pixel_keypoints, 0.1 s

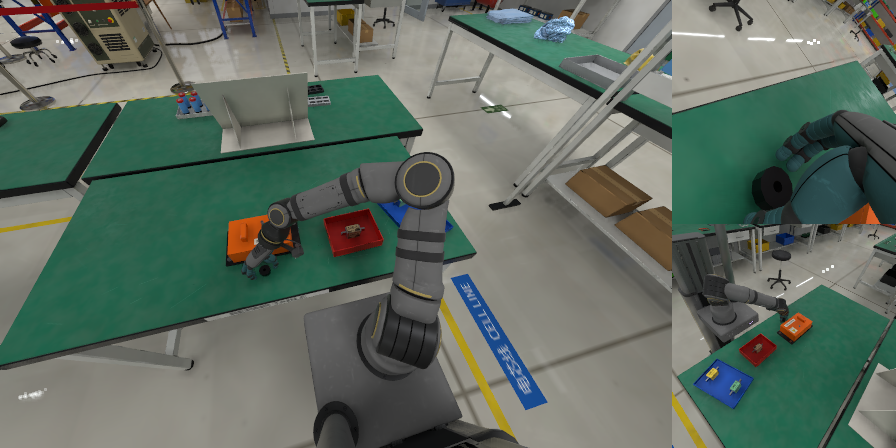R -206 134 646, 0 58 81, -87 40 -28, 50, tips 13 8 105, 18 71 105, 3 70 105. Base. Head -14 54. Camera 622, 0 -58 -81

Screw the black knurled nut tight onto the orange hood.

R415539503438561501418575505t500501500i500499500m500499500 B500500500 E500500
